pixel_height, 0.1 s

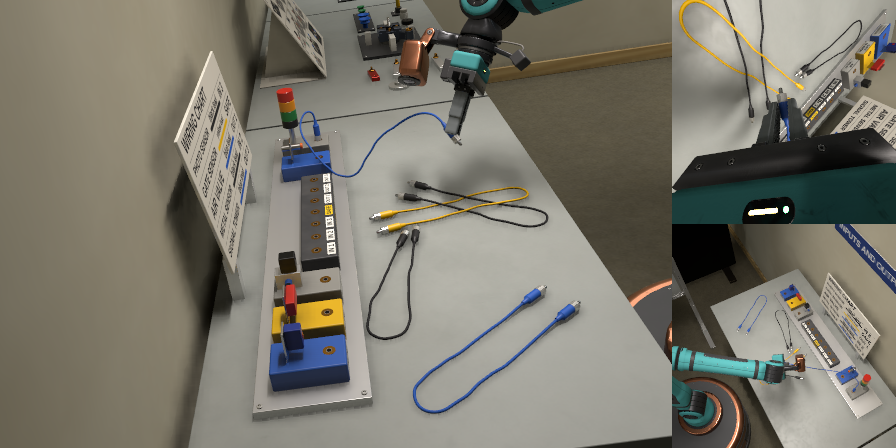R 139 488 1120, -38 82 -42, -29 -54 -79, 12. Camera 627, -7 50 86, 99 14 0

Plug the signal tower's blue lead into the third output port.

R449120141509494521488
